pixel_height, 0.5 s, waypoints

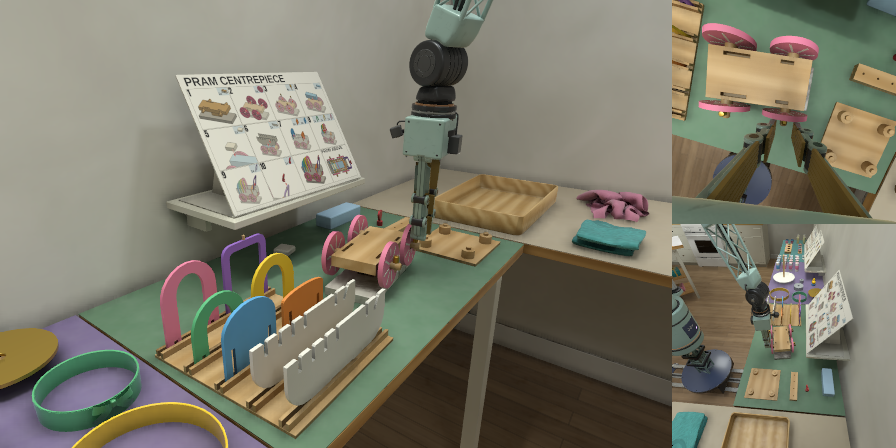R 192 342 937, -2 100 2, 46 0 89, 32. Base. Camera 462, 0 34 94, 100 0 0

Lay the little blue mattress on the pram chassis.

R431205154499483500545 B500500500
